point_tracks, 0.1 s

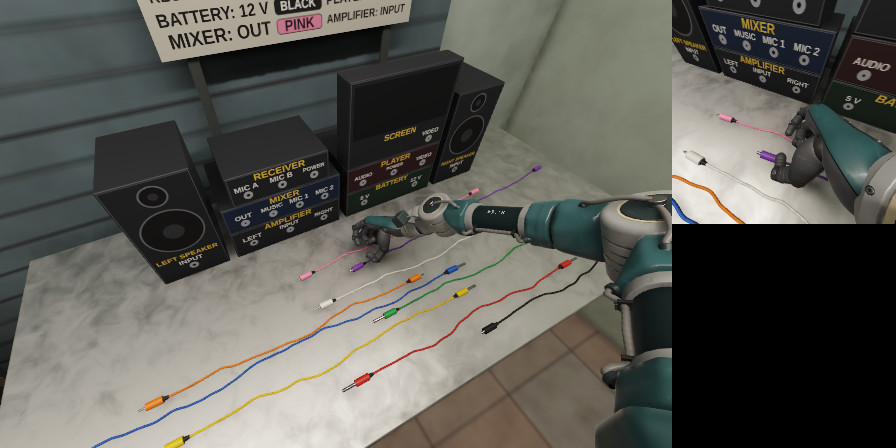R 64 71 756, -43 79 44, -55 -62 57, 17, tips 17 24 107, 17 69 107, 6 44 74, -10 40 66, -21 39 60. Base. Camera 650, 0 -67 -74
0: (385.0, 212.8, 0.703)
1: (365.2, 256.4, 0.745)
2: (356.3, 246.4, 0.766)
3: (0.017, 0.024, 0.107)
4: (0.017, 0.069, 0.107)
5: (0.006, 0.044, 0.074)
6: (-0.010, 0.040, 0.066)
7: (-0.021, 0.039, 0.060)
base: (0.000, 0.000, 0.000)

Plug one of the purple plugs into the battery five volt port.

0: (384.9, 215.4, 0.704)
1: (365.1, 258.8, 0.746)
2: (356.2, 248.8, 0.767)
3: (0.017, 0.024, 0.106)
5: (0.006, 0.044, 0.075)
7: (-0.021, 0.040, 0.060)
